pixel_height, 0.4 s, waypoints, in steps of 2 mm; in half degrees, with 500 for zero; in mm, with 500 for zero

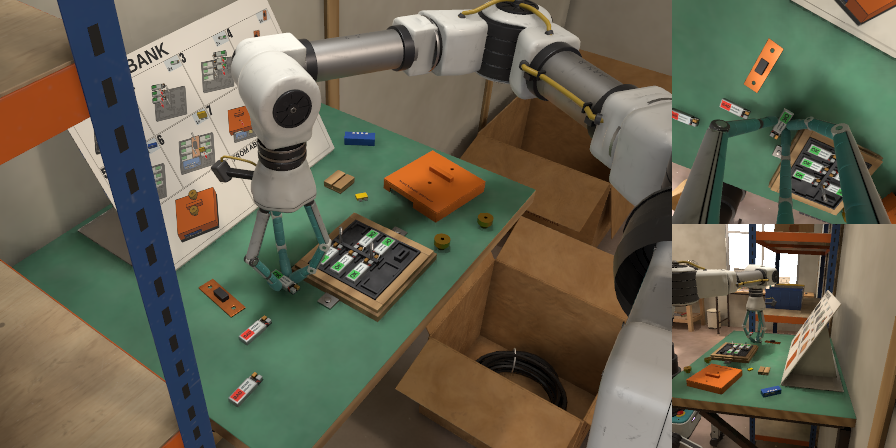R -75 704 683, -3 100 -3, 67 4 74, 12, tips 0 -17 199, 6 7 197, -7 7 197. Camera 1582, 0 66 75, 100 1 0

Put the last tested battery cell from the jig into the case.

R284258454501500499488t500511497i495494497m506493497
